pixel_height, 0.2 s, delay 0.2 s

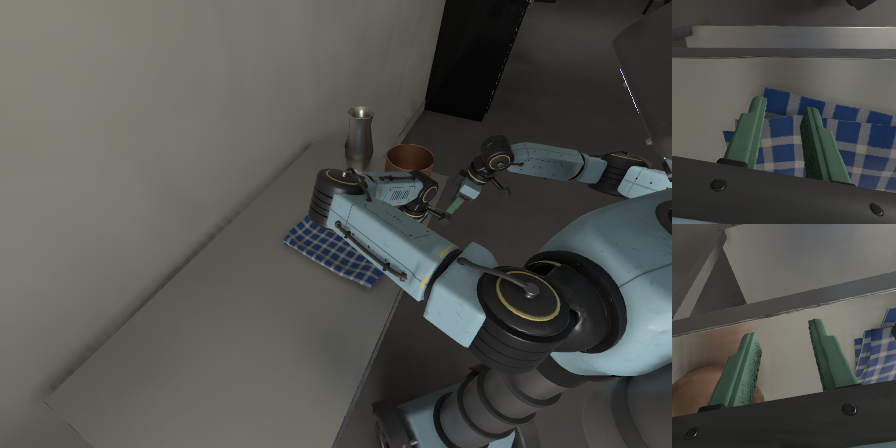R 357 639 678, -23 96 12, -46 0 -89, 41. L 209 702 586, 0 100 -1, -65 0 -76, 30. Camera 743, -1 73 68, 100 1 0

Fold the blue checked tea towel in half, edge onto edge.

R452203104 L405242031500501500500
